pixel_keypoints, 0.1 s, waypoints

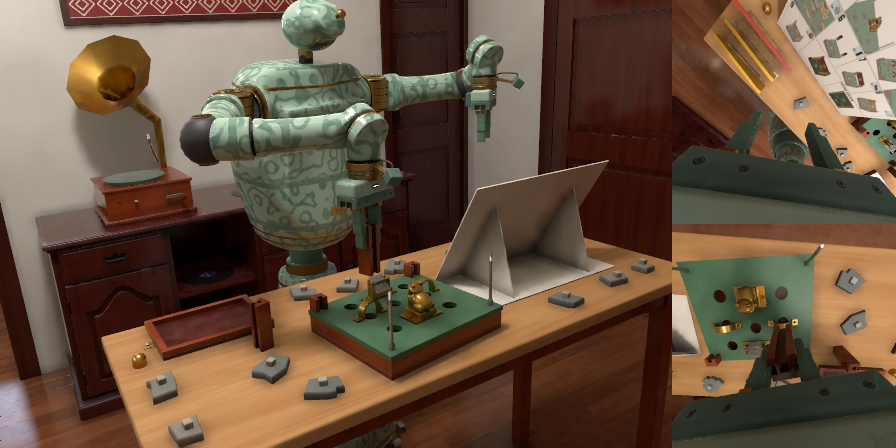R 61 29 1081, 7 96 28, -69 25 -68, 29. L 393 -236 1514, 6 96 29, -40 29 -87, 62. Base. Camera 555, -6 -96 -29

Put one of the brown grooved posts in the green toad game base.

R529410480535503473529507489 L646298500643370500648363500 B499500500
